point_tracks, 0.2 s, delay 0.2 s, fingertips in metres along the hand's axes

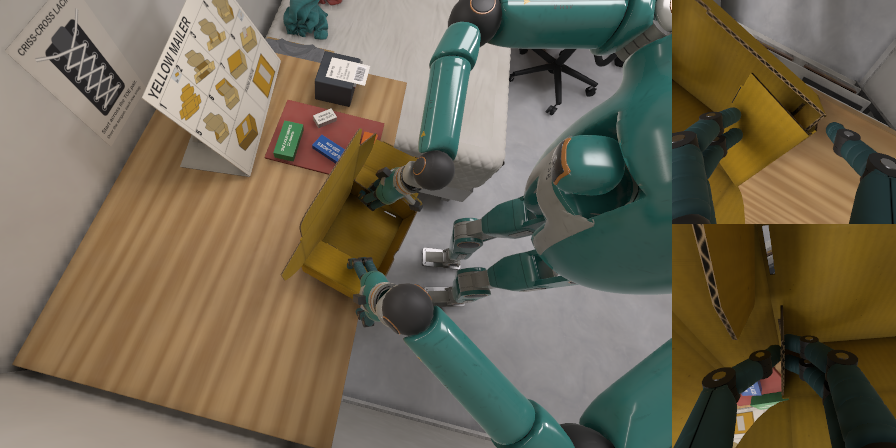R 80 -75 765, -42 10 90, -52 79 -32, 0, tips 0 -9 145, 12 5 146, -12 4 146. L 49 141 664, -23 8 97, 9 99 -6, 86, tips 0 52 146, 12 -51 147, -12 -51 147. Base. Camera 741, 5 -34 -94
0: (395.2, 183.2, 0.657)
1: (368.7, 190.3, 0.769)
2: (364.9, 196.4, 0.762)
3 thumb: (0.000, -0.009, 0.145)
4 index: (0.012, 0.005, 0.146)
5 middle: (-0.012, 0.004, 0.146)
10: (377.3, 295.9, 0.547)
11: (359.5, 312.2, 0.661)
12: (355.0, 263.3, 0.667)
13 thumb: (0.000, 0.052, 0.146)
14 index: (0.012, -0.051, 0.147)
15 middle: (-0.012, -0.051, 0.147)
base: (0.000, 0.000, 0.000)

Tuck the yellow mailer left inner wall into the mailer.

0: (394.7, 184.9, 0.665)
1: (369.1, 191.9, 0.778)
2: (365.3, 197.9, 0.771)
3 thumb: (0.000, 0.015, 0.131)
4 index: (0.012, -0.014, 0.136)
5 middle: (-0.012, -0.015, 0.136)
10: (382.6, 293.1, 0.545)
11: (374.6, 317.6, 0.657)
12: (351.1, 262.0, 0.666)
13 thumb: (0.000, 0.066, 0.146)
14 index: (0.012, -0.065, 0.147)
15 middle: (-0.012, -0.064, 0.147)
